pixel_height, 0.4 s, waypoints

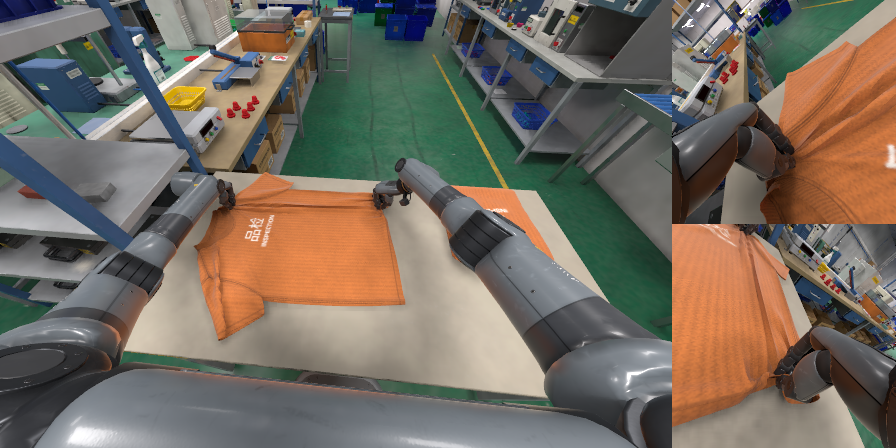R 171 642 590, -2 100 2, -77 -3 64, 0, tips 15 40 122, 24 49 123, 6 52 123, -13 49 121. L -409 639 601, 0 100 1, -5 1 -100, 0, tips 17 -33 124, 24 -49 124, 6 -49 125, -13 -48 121. Base. Head 5 52. Camera 658, 0 79 62, 100 0 0

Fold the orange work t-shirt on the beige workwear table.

R379204020500500500500t505525489i499488494m500495497r500498500 L230203020499500500500t504470488i499518491m500511494r500499500 B500500500 E499500
